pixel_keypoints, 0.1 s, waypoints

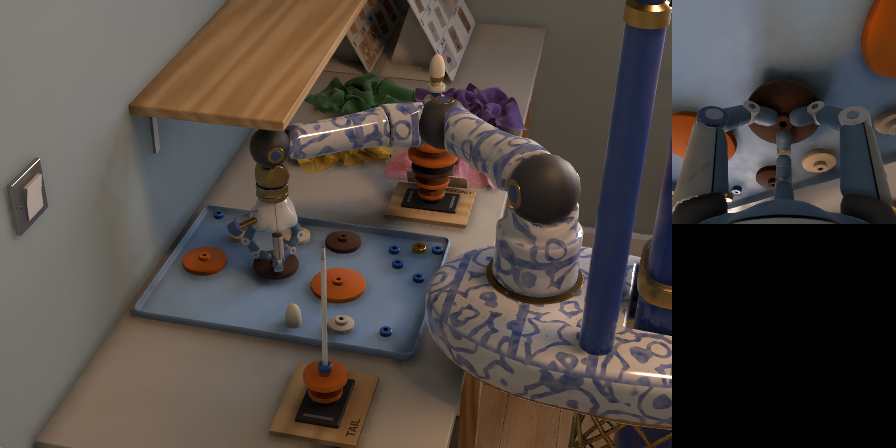R -116 74 2056, 1 84 54, -20 -52 83, 16, tips 0 -17 132, 14 8 131, -14 8 131. Base. Camera 1184, -1 -84 -54

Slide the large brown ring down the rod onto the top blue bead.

R431493483434578487432568481t500505497i494496496m506496496 B500500500
